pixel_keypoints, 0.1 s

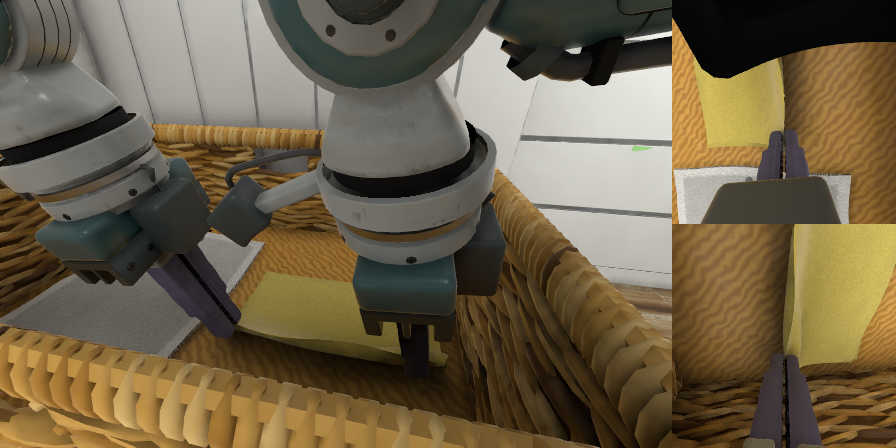R 63 102 217, 22 76 61, 22 -65 73, 2. L -101 85 251, 22 76 61, -22 64 -73, 2. Head 12 29. Camera 694, 0 -88 -48

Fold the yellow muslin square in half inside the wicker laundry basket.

R568542491578732484578680501 L299493496378670487393629501
